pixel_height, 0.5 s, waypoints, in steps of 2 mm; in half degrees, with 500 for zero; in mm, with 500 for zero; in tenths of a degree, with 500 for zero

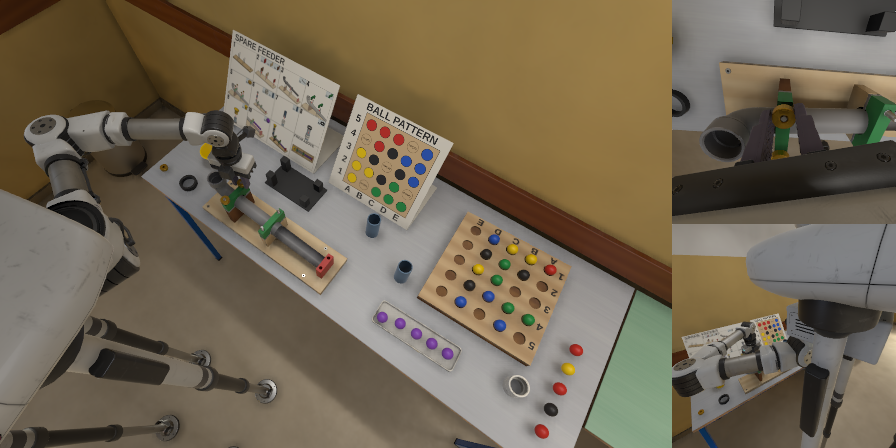R -279 870 581, 0 100 1, 95 1 -32, 25. Base. Camera 1770, -1 89 46, 100 1 0

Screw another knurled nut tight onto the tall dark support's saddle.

R241182449499629501475 B500500500
